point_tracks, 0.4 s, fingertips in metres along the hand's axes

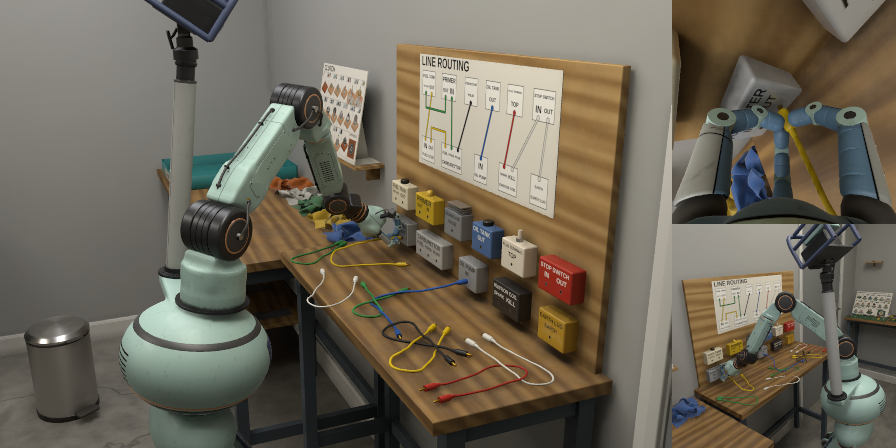R 181 41 2114, 71 46 53, -52 85 -4, 7, tips 0 -8 129, 13 7 132, -12 3 132. Base. Camera 714, -2 -96 -29
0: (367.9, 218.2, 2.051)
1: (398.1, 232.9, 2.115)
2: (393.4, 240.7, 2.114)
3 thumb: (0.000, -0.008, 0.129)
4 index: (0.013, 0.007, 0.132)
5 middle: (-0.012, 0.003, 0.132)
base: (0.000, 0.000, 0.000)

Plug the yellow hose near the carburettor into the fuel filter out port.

0: (365.9, 221.9, 2.053)
1: (398.4, 232.7, 2.114)
2: (395.0, 239.7, 2.115)
3 thumb: (0.000, 0.002, 0.122)
4 index: (-0.011, -0.006, 0.109)
5 middle: (0.013, -0.006, 0.108)
